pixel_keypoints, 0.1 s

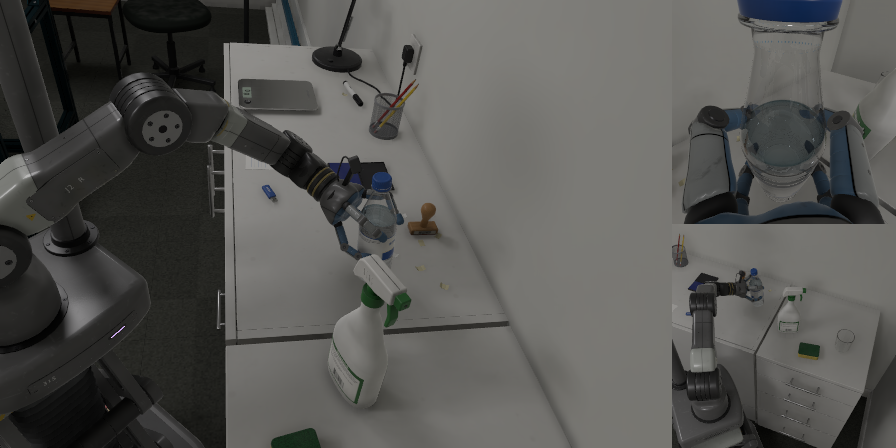R 81 23 861, 73 65 -21, -66 75 7, 66, tips 0 -39 121, 30 0 121, 0 41 122, -49 0 124. Camera 723, 12 -74 -66

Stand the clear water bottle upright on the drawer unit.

R499457491564503491535549490t500521495i465500480m500457481r546500485
